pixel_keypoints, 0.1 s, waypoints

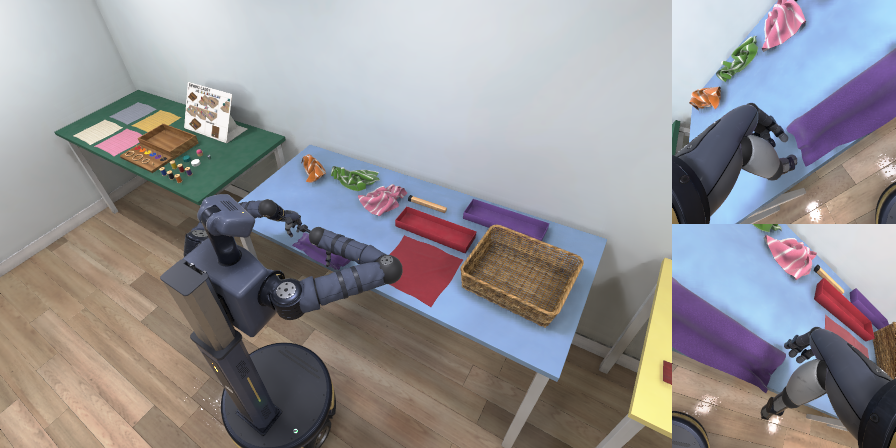R 4 133 1704, 5 75 66, 65 -52 55, 90, tips 15 -9 124, 18 101 126, 3 91 126, -14 88 123, -25 73 109. L -185 37 1833, 5 76 65, -67 51 -54, 12, tips 15 -28 124, 15 -66 125, 7 -43 74, -10 -40 66, -21 -39 59. Base. Camera 1336, -10 -72 -69

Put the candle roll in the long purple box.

R498515500490558498509534502t500496499i502505499m501515499r502516498l498527495 L455480501454514499462507502t500500500i500500500m500500500r500500500l500500500 B500500500
